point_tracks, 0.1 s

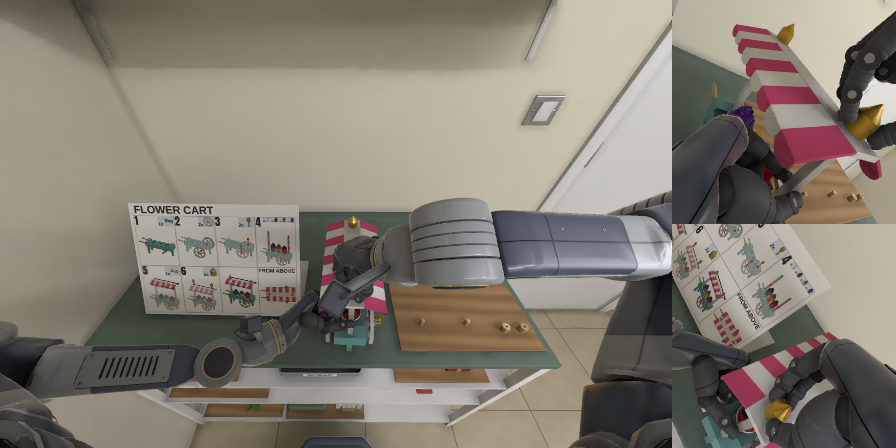R 29 114 406, 0 75 66, -51 -57 65, 12, tips 14 32 124, 24 60 125, 6 59 125, -10 43 56, -22 42 51. L 26 187 472, 96 25 12, -8 66 -75, 0, tips 16 -35 124, 16 -55 126, 7 -45 63, -10 -43 56, -22 -42 51. Base. Head 0 41. Camera 608, 0 -75 -66
0: (355.9, 240.5, 0.327)
1: (357.2, 296.2, 0.396)
2: (347.0, 282.3, 0.417)
3: (0.014, 0.032, 0.124)
4: (0.024, 0.060, 0.125)
5: (0.006, 0.059, 0.125)
6: (-0.010, 0.043, 0.056)
7: (-0.022, 0.042, 0.051)
10: (289.2, 303.8, 0.458)
11: (347.8, 320.9, 0.464)
12: (348.2, 311.4, 0.479)
13: (0.016, -0.035, 0.124)
14: (0.016, -0.055, 0.126)
15: (0.007, -0.045, 0.063)
16: (-0.010, -0.043, 0.056)
17: (-0.022, -0.042, 0.051)
base: (0.000, 0.000, 0.000)
head: (0.000, 0.722)

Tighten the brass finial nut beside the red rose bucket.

0: (355.6, 240.0, 0.328)
1: (354.2, 293.4, 0.401)
2: (349.4, 284.1, 0.415)
3: (0.016, 0.043, 0.121)
4: (0.023, 0.055, 0.124)
5: (0.005, 0.054, 0.123)
6: (-0.011, 0.042, 0.056)
7: (-0.021, 0.041, 0.051)
10: (289.5, 304.0, 0.458)
11: (348.1, 321.1, 0.464)
12: (348.4, 311.6, 0.479)
13: (0.017, -0.052, 0.118)
14: (0.019, -0.039, 0.120)
15: (0.007, -0.045, 0.062)
16: (-0.010, -0.044, 0.055)
17: (-0.021, -0.042, 0.051)
